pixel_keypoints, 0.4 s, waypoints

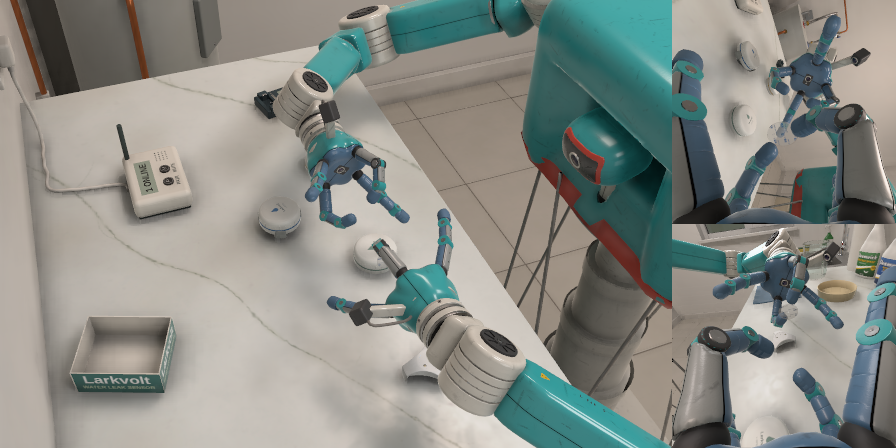R 36 -15 980, 39 77 -51, -63 63 46, 28, tips 0 -21 111, 92 0 112, 0 21 111, -92 0 112. L 63 41 924, -39 -50 78, -48 -61 -63, 21, tips 0 17 111, 85 0 116, 0 -17 111, -85 0 117. Camera 811, 0 -72 -70

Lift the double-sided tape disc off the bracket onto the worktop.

R498421499540492483525532490t500500500i503500496m500500500r497500496 L589649524544539518548561510t500498498i500500500m500504498r499500500
